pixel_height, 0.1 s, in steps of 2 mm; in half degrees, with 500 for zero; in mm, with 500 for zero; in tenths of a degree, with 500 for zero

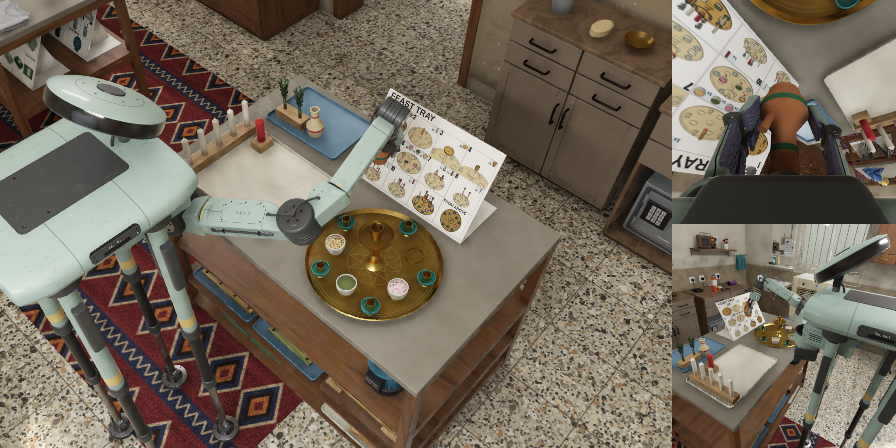R 135 1353 1375, -6 91 41, -99 0 -14, 58. Base. Camera 2377, 0 78 63, 100 -1 0

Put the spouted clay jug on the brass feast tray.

R388164506499498500490 B500500500
